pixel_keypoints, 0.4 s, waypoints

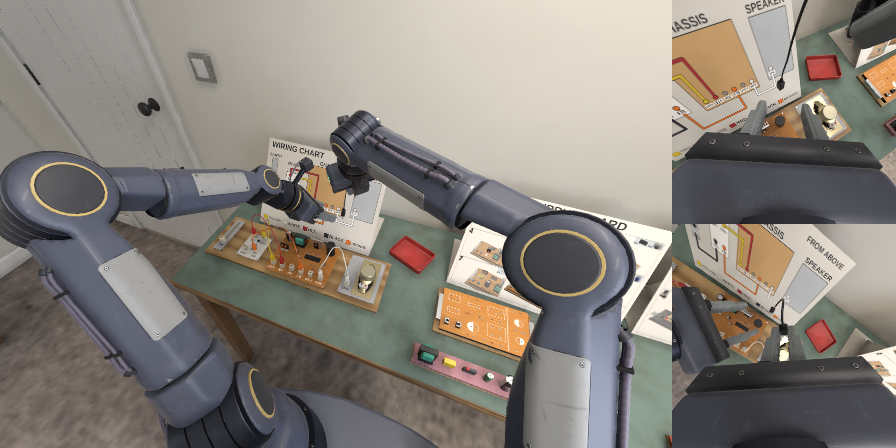R 43 -86 668, 4 23 97, 94 -33 4, 11. L -28 -34 751, 58 21 79, 56 60 -57, 50. Base. Camera 735, 0 -69 -72

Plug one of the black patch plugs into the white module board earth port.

R519413500514448500521443500 L459462499497491499482469499 B500500500
